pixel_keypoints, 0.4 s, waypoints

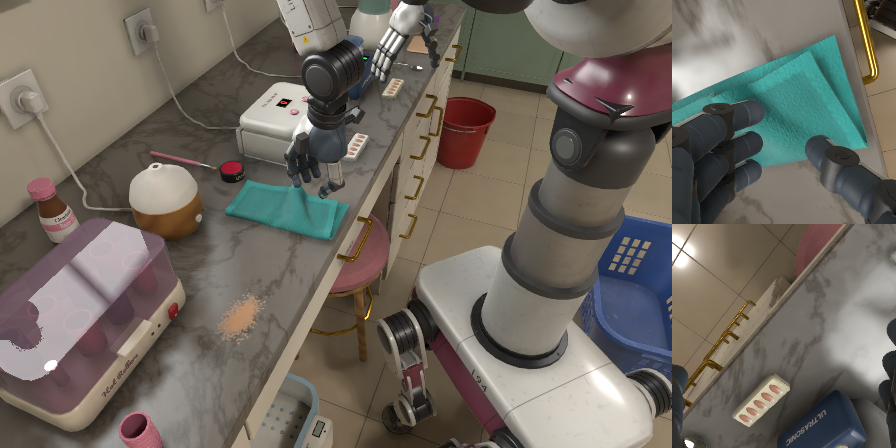R 166 -365 1093, 0 72 69, -92 27 -29, 126, tips 0 -75 145, 23 74 147, 0 74 147, -23 74 147. L -38 -75 861, -14 63 76, 65 64 -40, 28, tips 0 23 145, 23 -22 147, 0 -22 147, -23 -22 147. Camera 1403, 0 -72 -69

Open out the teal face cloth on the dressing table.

R576185500 L466341525469435510464413520t500500499i500500500m500500500r500500500
